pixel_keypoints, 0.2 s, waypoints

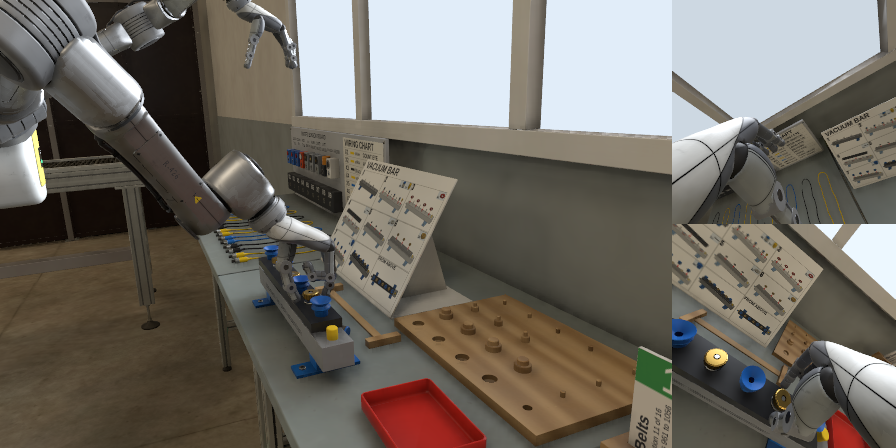R -43 117 869, 6 97 23, 95 -12 28, 21, tips 14 25 134, 17 78 136, 7 47 79, -11 44 71. L -163 -406 1278, 5 97 24, -84 17 -51, 104, tips 9 10 133, 25 -112 135, 6 -113 135, -11 -113 131. Camera 415, -5 -97 -24

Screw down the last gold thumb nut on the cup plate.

R469499497465604493482595504t500500500i500500500m500500500r500500500 L431183500
